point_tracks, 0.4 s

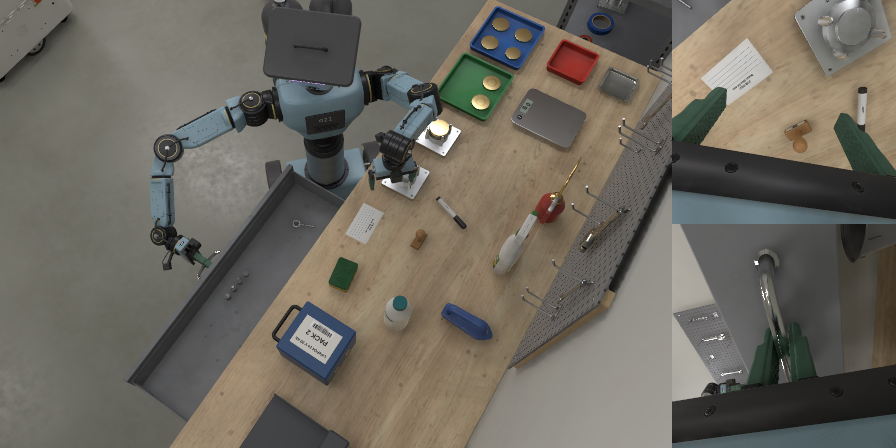R -426 141 1980, 83 49 -25, 4 40 91, 11. L 168 -127 1764, 3 40 92, 98 -20 6, 110. Camera 2656, -3 -40 -92
0: (182.3, 246.9, 2.010)
1: (208.4, 263.2, 1.966)
2: (210.5, 266.3, 1.994)
10: (392.9, 161.2, 1.654)
11: (411.4, 176.7, 1.768)
12: (369.5, 185.2, 1.761)

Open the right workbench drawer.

0: (182.3, 246.2, 2.013)
1: (207.3, 260.5, 1.954)
2: (211.8, 267.0, 2.013)
10: (392.8, 161.0, 1.654)
11: (411.3, 176.5, 1.768)
12: (369.4, 184.9, 1.761)
